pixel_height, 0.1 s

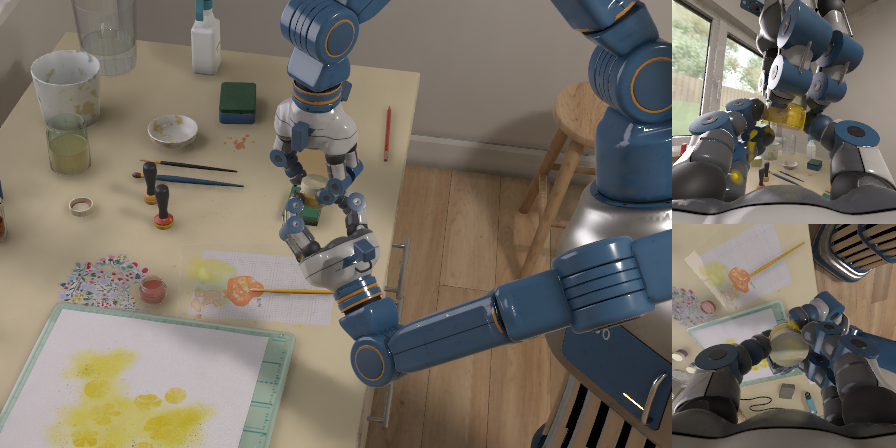R 11 863 1166, 0 100 -1, 88 0 -48, 26, tips 0 -23 115, 17 25 117, -19 25 117. L 14 901 1159, -45 -60 66, 86 -9 50, 28, tips 0 28 115, 16 -26 118, -15 -21 116. Camera 1142, 3 63 78, 100 -5 0

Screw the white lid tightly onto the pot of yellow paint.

R313176279500500500485t500514492i497488494m504488495 L314203240500500500485t500496499i499507497m500500499
